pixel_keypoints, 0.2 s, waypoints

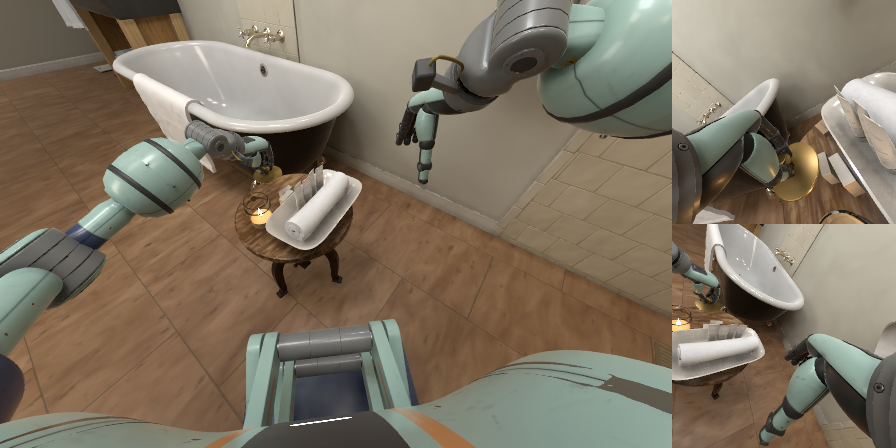R 137 -122 404, 0 64 77, -10 -76 64, 96, tips 15 -12 123, 21 106 124, 4 106 125, -13 107 122. L -213 -168 682, 1 46 89, -39 82 -42, 6, tips 15 -34 124, 21 -58 126, 4 -53 125, -12 -50 122. Camera 1002, 0 -64 -77

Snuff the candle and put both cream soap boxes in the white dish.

R597286499586428500565373499 L406379427420432439423426435t501495499i499504499m500501500r500499500
